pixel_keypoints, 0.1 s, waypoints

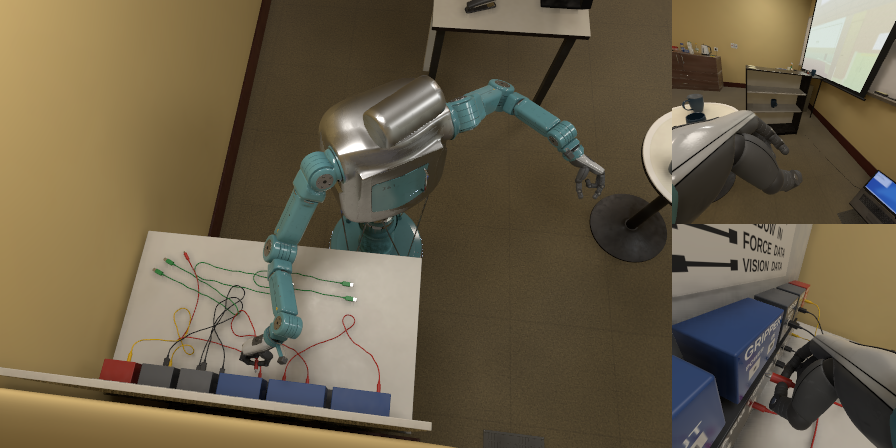R -248 440 1593, -2 76 65, -99 -10 9, 0, tips 18 35 105, 19 55 106, 6 45 62. L 828 -95 1676, 0 95 31, -100 -1 5, 17, tips 15 -25 124, 15 -69 125, 6 -43 74. Base. Camera 1781, -4 -38 -92

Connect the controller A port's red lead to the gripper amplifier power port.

R417676500423713498417712498t502515492i503486492m500500500 L755401500742455500757455500t499500499i500500500m500499499 B500500500
